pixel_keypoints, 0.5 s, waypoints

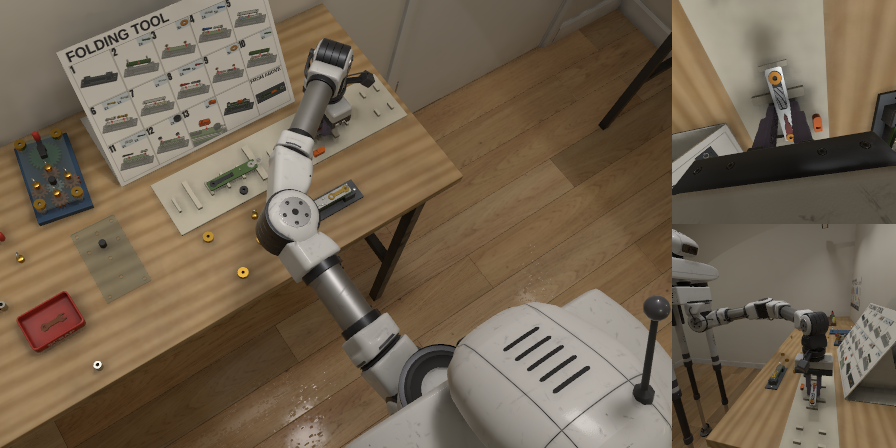R -28 -213 1506, -10 43 90, 55 77 -31, 19. Base. Camera 2143, 10 -43 -90

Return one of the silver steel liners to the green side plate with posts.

R493299474483342475492359476 B500500500
